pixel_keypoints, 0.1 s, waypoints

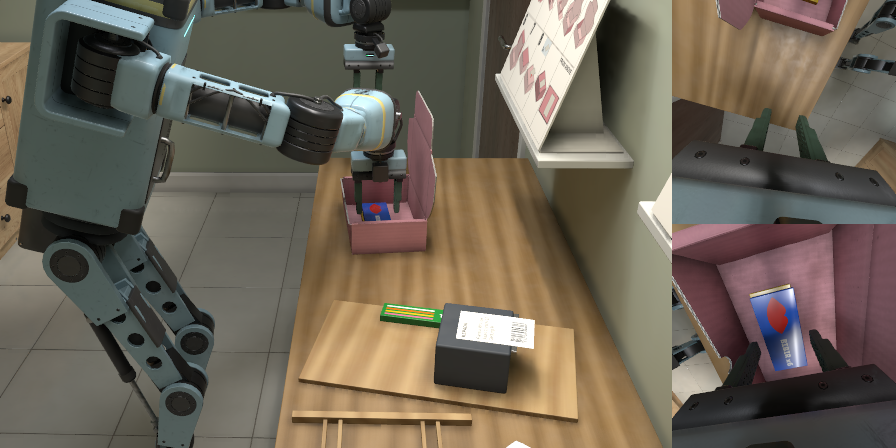R 89 -36 1643, 1 89 46, 100 -4 5, 69. L 73 -295 1799, -2 89 46, -100 2 -7, 36. Base. Camera 770, -1 -89 -46

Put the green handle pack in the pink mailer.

R541381493520461493561459493 L532234500518311500542310500 B500500500
